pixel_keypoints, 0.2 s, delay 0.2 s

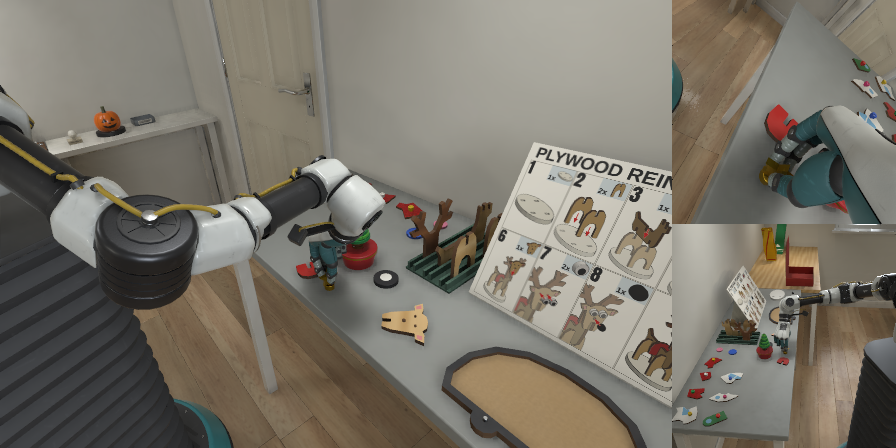R -16 103 799, 8 87 50, -50 -39 77, 4, tips 15 37 125, 24 57 126, 7 56 126, -10 40 65, -21 39 59. Base. Camera 1297, -8 -87 -50

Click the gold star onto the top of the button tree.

R485495497493575500488569495t501515495i499494498m500493497r500500495l501501496 B500500500
